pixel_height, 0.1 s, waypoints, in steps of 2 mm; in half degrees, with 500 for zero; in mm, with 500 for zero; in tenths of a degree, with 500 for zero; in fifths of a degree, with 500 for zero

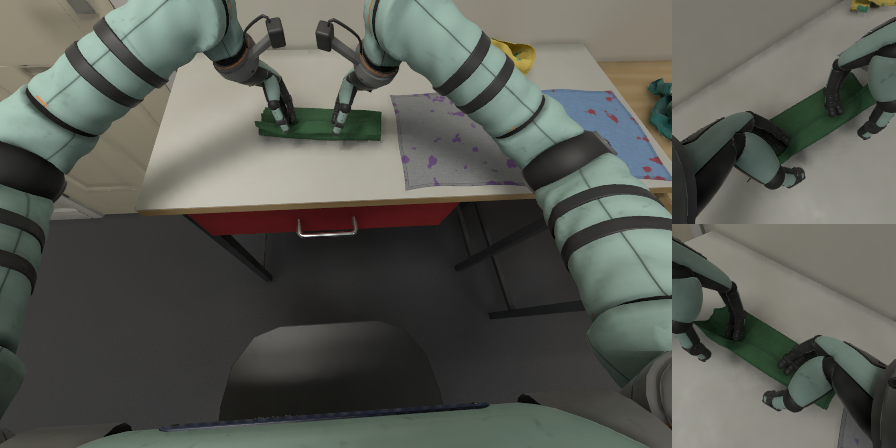R 7 340 355, -35 86 -36, 3 40 92, 35, tips 13 16 104, 18 63 105, 4 63 105. L -84 340 359, 33 86 -39, -2 -40 -92, 35, tips 12 -15 104, 18 -63 105, 3 -63 105. Base. Head -3 52. Camera 1243, 1 91 41, 100 -1 0

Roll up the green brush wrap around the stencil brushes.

R336131446511500500499t500500500i500500500m500500500 L287129446511500499500t500500500i500500500m500500500 B500500500
